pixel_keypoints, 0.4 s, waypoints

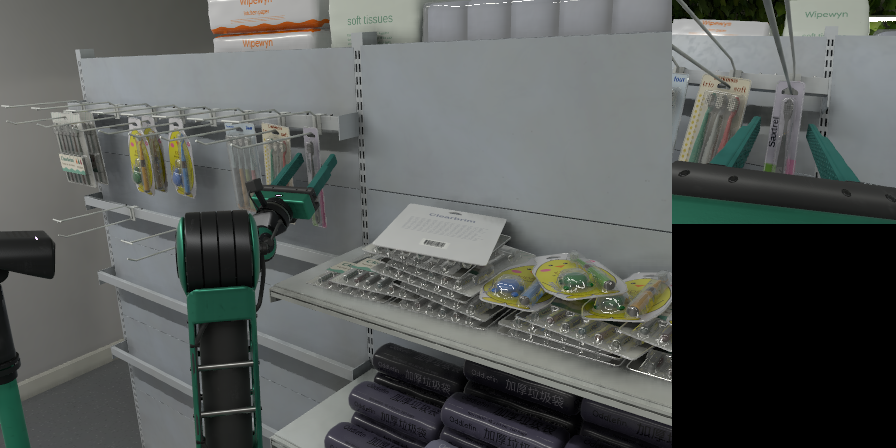R -46 -139 1382, 41 -66 63, 87 9 -48, 74. Camera 464, -6 -96 -29

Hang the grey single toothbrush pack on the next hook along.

R453456500468403492489404507
